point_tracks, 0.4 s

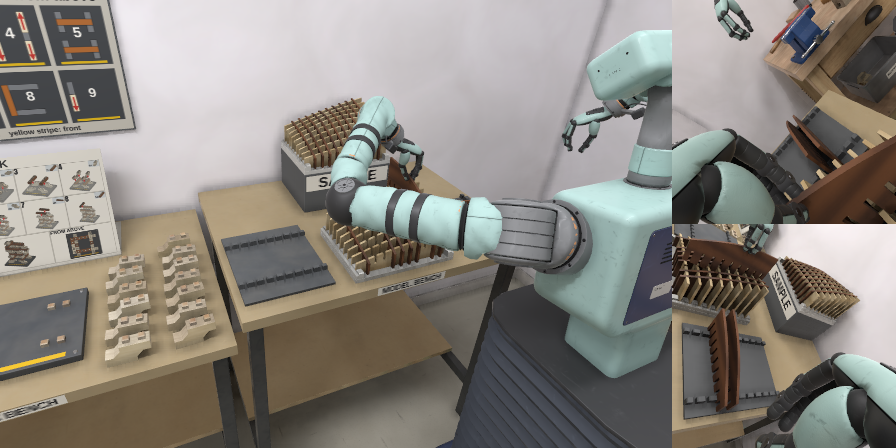R 645 -206 1136, -4 86 52, -89 -26 36, 13, tips 13 26 105, 18 52 106, 3 52 106. L 194 -125 1110, 3 83 55, -92 24 -31, 2, tips 13 -32 104, 18 -46 105, 3 -46 105. Base. Camera 658, 4 -85 -52
0: (590.9, 101.7, 1.074)
1: (582.0, 147.7, 1.130)
2: (568.4, 145.3, 1.142)
3: (0.013, 0.026, 0.105)
4: (0.018, 0.052, 0.106)
5: (0.003, 0.052, 0.106)
10: (412.0, 131.8, 1.043)
11: (405.1, 176.2, 1.107)
12: (412.3, 174.5, 1.113)
13: (0.013, -0.032, 0.104)
14: (0.018, -0.046, 0.105)
15: (0.003, -0.046, 0.105)
base: (0.000, 0.000, 0.000)

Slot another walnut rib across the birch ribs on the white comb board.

3: (0.013, 0.027, 0.105)
5: (0.003, 0.052, 0.105)
10: (411.4, 135.7, 1.049)
11: (404.9, 179.6, 1.112)
12: (411.5, 178.0, 1.118)
13: (0.014, -0.040, 0.101)
14: (0.017, -0.040, 0.103)
15: (0.004, -0.043, 0.103)
